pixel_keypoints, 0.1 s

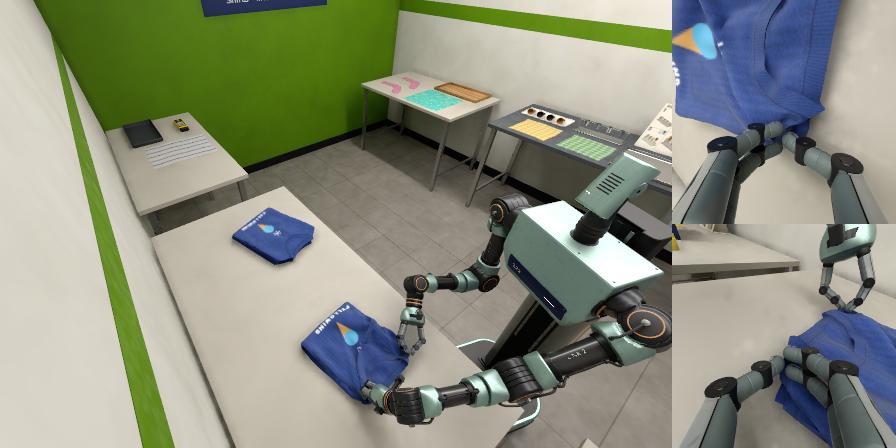R 261 446 1082, -17 93 -33, -98 -20 -7, 0, tips 0 -8 143, 12 7 145, -12 9 146. L 106 545 972, -32 39 87, 66 75 -9, 0, tips 0 7 142, 12 -9 145, -12 -8 145. Base. Camera 1895, 0 -75 -67

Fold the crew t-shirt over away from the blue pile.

R576635498578687498568685497t500491502i500507502m500507501 L550761497537762496528747499t500515503i500491502m500490502 B500500500
